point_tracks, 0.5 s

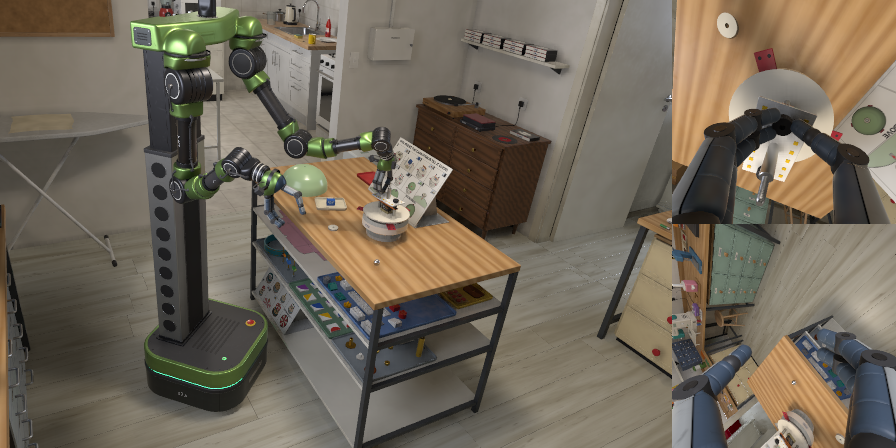R -140 -24 1662, 49 86 12, -80 39 46, 72, tips 0 -45 145, 12 44 147, -12 44 147. L 192 -145 2251, -14 91 40, 64 -22 73, 13, tips 0 16 144, 12 -12 145, -12 -15 146. Base. Camera 1093, 9 -88 -47
0: (270.0, 181.1, 1.648)
1: (301.1, 209.1, 1.641)
2: (278.3, 220.9, 1.683)
3: (0.000, -0.045, 0.145)
4: (0.012, 0.044, 0.147)
5: (-0.012, 0.044, 0.147)
10: (385.9, 161.0, 2.203)
11: (383.1, 187.7, 2.263)
12: (378.6, 189.1, 2.239)
13: (0.000, 0.016, 0.144)
14: (0.012, -0.012, 0.145)
15: (-0.012, -0.015, 0.146)
base: (0.000, 0.000, 0.000)

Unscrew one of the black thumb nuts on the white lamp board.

0: (269.9, 181.1, 1.647)
1: (301.1, 209.1, 1.641)
2: (278.2, 220.9, 1.683)
5: (-0.012, 0.045, 0.147)
10: (384.8, 160.5, 2.203)
11: (381.0, 187.2, 2.261)
12: (380.4, 188.7, 2.243)
13: (0.000, -0.001, 0.137)
14: (0.012, -0.001, 0.141)
15: (-0.012, -0.001, 0.141)
